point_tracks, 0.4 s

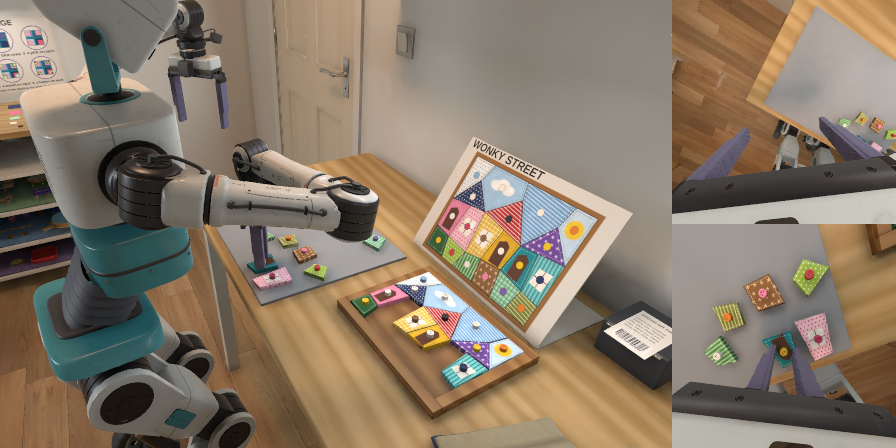R -176 80 1099, 0 86 51, -5 51 -86, 30. L -355 -279 1246, 0 85 52, 91 21 -34, 128. Base. Camera 1451, 0 -86 -52
0: (256.2, 212.7, 1.037)
1: (262.4, 250.9, 1.120)
2: (258.4, 263.2, 1.077)
10: (195.2, 72.9, 1.184)
11: (225.3, 122.5, 1.221)
12: (180.1, 115.1, 1.272)
base: (0.000, 0.000, 0.000)

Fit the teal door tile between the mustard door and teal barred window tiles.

0: (256.8, 213.5, 1.038)
1: (262.9, 251.6, 1.121)
2: (259.0, 263.9, 1.078)
